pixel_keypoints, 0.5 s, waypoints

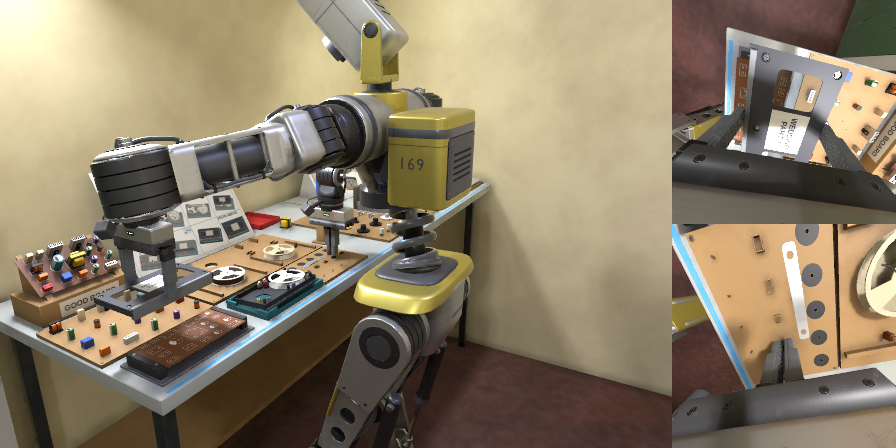R -10 72 1362, 2 95 30, -84 -14 52, 4. L -339 111 921, 2 95 30, -84 -14 52, 101. Base. Camera 1304, -2 -95 -30

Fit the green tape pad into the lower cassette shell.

R490454476494521478489520475 L306496500295580498336599502
